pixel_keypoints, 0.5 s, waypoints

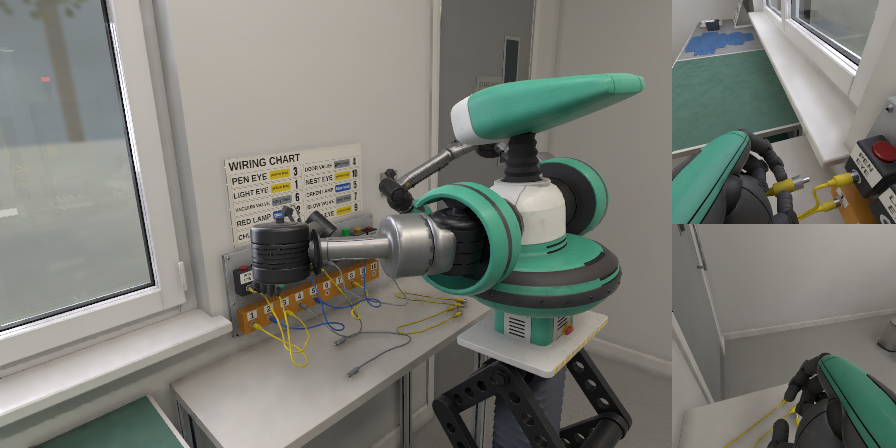R 255 18 1329, -2 68 74, 99 -7 9, 10, tips 17 29 106, 17 65 108, 6 43 74, -10 40 66, -21 39 59. L -174 167 1062, -27 71 65, 71 -30 64, 2, tips 17 -34 106, 20 -57 108, 7 -45 63, -10 -43 56, -22 -42 51. Base. Camera 666, -5 -96 -27

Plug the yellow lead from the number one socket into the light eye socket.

R585467500573508500584507500t500500500i500500500m500500500r500500500l500500500 L449543532443587529439590534t502492496i501510495m500500500r500500500l500500500
